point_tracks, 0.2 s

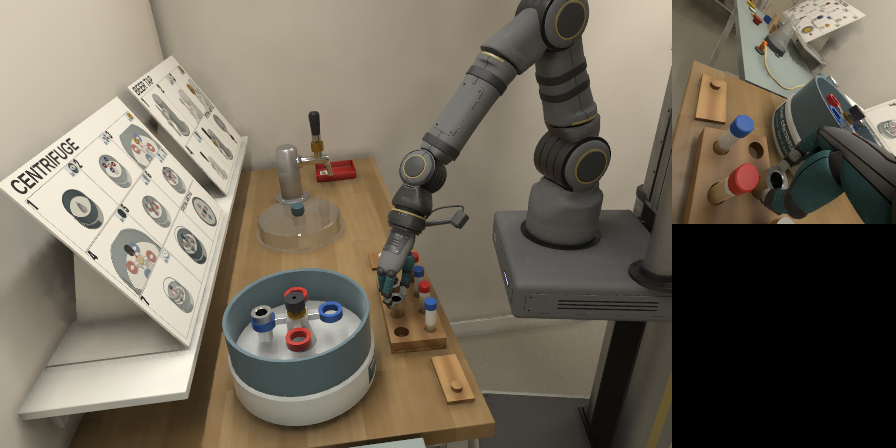R 103 125 817, 9 88 47, -65 41 -64, 14, tips 13 20 104, 12 57 105, 6 36 54. Base. Camera 563, -9 -88 -47
0: (393.3, 235.2, 0.760)
1: (401.0, 291.4, 0.827)
2: (389.7, 301.4, 0.806)
3: (0.013, 0.020, 0.104)
4: (0.012, 0.057, 0.105)
5: (0.006, 0.036, 0.054)
base: (0.000, 0.000, 0.000)

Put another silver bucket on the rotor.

0: (393.3, 228.2, 0.755)
1: (398.7, 287.4, 0.817)
2: (392.0, 293.2, 0.805)
3: (0.013, 0.030, 0.102)
4: (0.014, 0.048, 0.103)
5: (0.006, 0.037, 0.053)
